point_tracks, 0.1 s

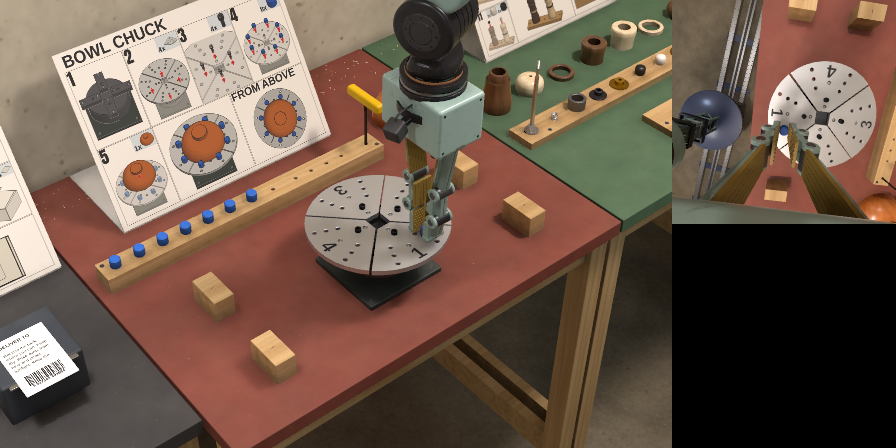R 131 -5 1626, 2 75 66, -61 -52 61, 17. Camera 1192, -3 -76 -65
0: (428.7, 153.9, 1.547)
1: (433.8, 226.0, 1.615)
2: (417.4, 213.1, 1.637)

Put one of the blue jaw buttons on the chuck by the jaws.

0: (428.3, 157.2, 1.551)
1: (432.3, 227.9, 1.621)
2: (418.5, 217.0, 1.639)
